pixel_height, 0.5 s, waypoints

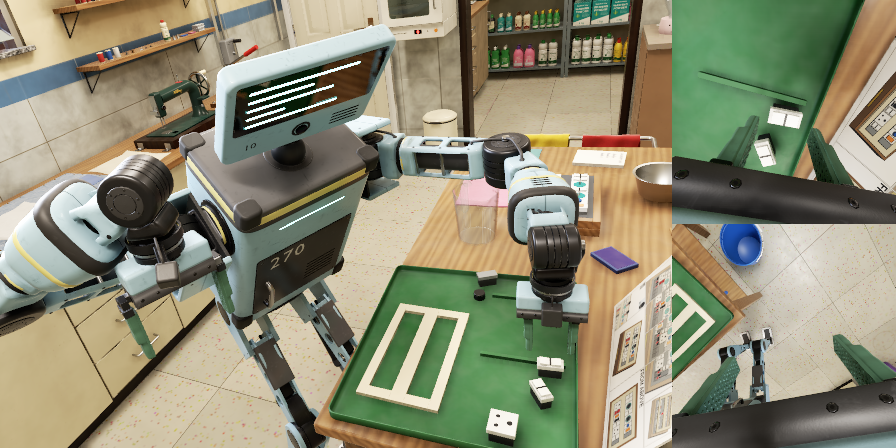R -275 420 540, 0 100 0, -78 0 -63, 110. L 280 679 684, 1 100 -1, 94 -1 -33, 58. Base. Camera 757, -8 48 88, 99 16 0

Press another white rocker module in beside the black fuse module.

R188324337 L549360038501498501500
